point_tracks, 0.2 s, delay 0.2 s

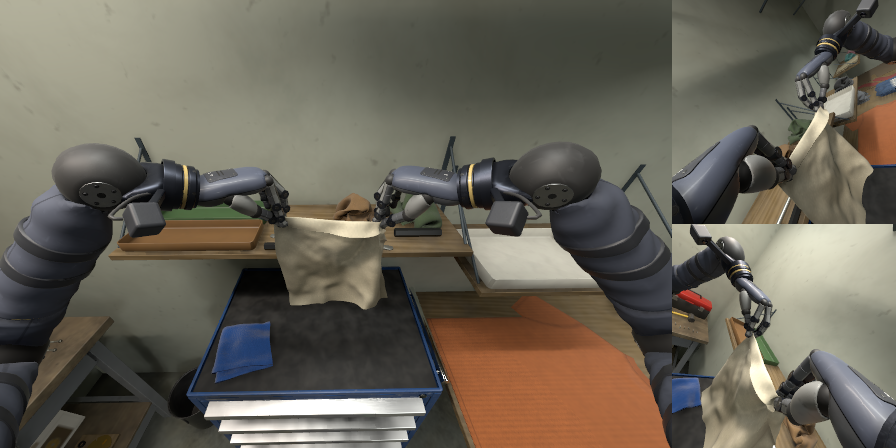R 80 -9 397, -39 56 73, -71 -69 15, 0, tips 14 39 125, 18 51 125, 4 46 125, -13 47 122, -28 48 109. L -100 -7 399, 39 56 73, -71 69 -15, 0, tips 13 -45 125, 23 -47 125, 3 -55 127, -13 -47 122, -28 -49 110. Base. Head 0 34. Camera 1672, 0 -83 -57
0: (426.6, 168.1, 0.309)
1: (384.1, 222.0, 0.396)
2: (375.7, 214.3, 0.399)
3: (0.014, 0.039, 0.125)
4: (0.018, 0.051, 0.125)
5: (0.004, 0.046, 0.125)
6: (-0.013, 0.047, 0.122)
7: (-0.028, 0.048, 0.109)
10: (229.1, 169.3, 0.311)
11: (274.4, 222.8, 0.397)
12: (282.8, 215.1, 0.400)
13: (0.013, -0.045, 0.125)
14: (0.023, -0.047, 0.125)
15: (0.003, -0.055, 0.127)
16: (-0.013, -0.047, 0.122)
17: (-0.028, -0.049, 0.110)
base: (0.000, 0.000, 0.000)
head: (0.001, 0.600)

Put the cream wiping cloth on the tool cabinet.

0: (421.6, 219.2, 0.352)
1: (386.0, 260.7, 0.435)
2: (378.0, 253.9, 0.438)
3: (0.017, 0.061, 0.115)
4: (0.019, 0.036, 0.120)
5: (0.005, 0.041, 0.122)
10: (250.2, 219.9, 0.353)
11: (285.2, 261.3, 0.436)
12: (293.3, 254.3, 0.439)
13: (0.017, -0.069, 0.115)
14: (0.020, -0.036, 0.120)
15: (0.004, -0.045, 0.122)
16: (-0.013, -0.048, 0.122)
